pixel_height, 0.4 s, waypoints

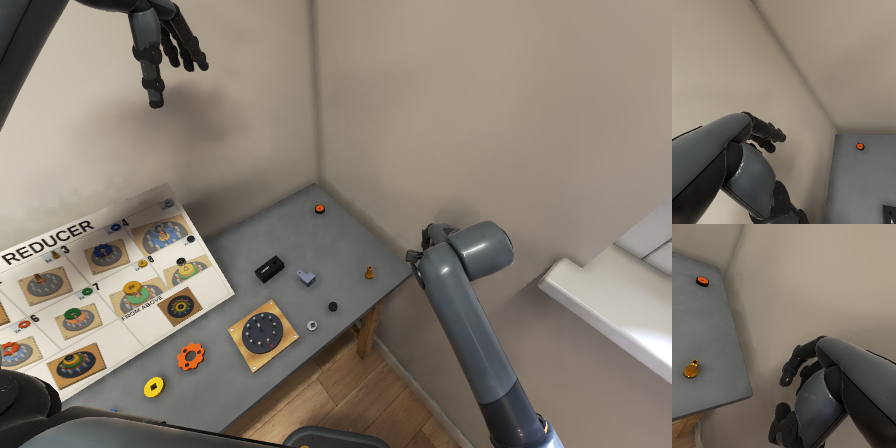R 205 544 349, 0 100 0, 14 0 99, 9, tips 18 29 107, 26 64 109, 6 44 75, -13 41 67. L -231 194 437, 0 100 0, -14 0 -99, 96, tips 17 13 122, 29 -106 123, 6 -102 125, -18 -105 121. Base. Camera 671, 0 77 64, 100 0 0

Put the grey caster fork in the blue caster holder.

R429259126500500500499t500500500i501500500m500500500r500500500 L176077477500500500475i500501500m500559454r505566450 B500500500
